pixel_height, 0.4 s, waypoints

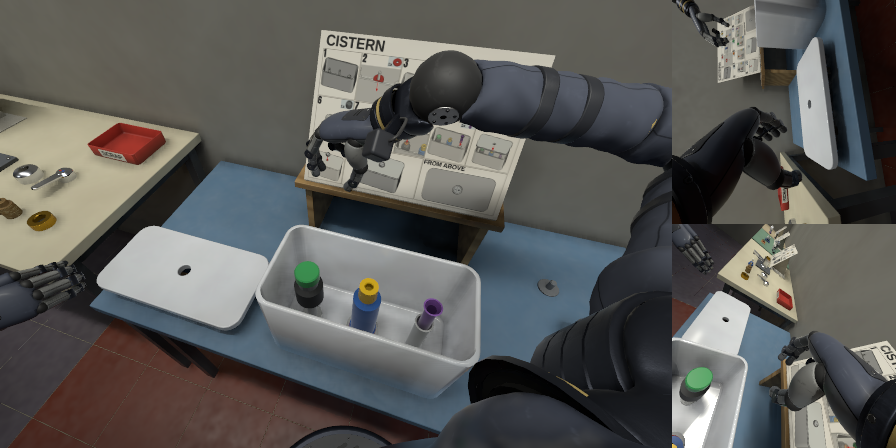R -4 327 386, -14 99 10, -82 -17 55, 43, tips 15 18 124, 24 76 125, 6 76 125, -10 40 66, -22 39 60. L -505 492 261, -18 66 73, -93 12 -34, 65, tips 15 -6 124, 21 -86 126, 4 -87 126, -13 -87 122, -27 -87 110. Base. Head -26 49. Camera 668, 0 76 65, 100 0 0

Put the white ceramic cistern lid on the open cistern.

R334175341500500500499t500499500i500500500m500500500l500500500 L055290176500500500500t500500500m500500500r500500500l500498499 B500500514 E501500
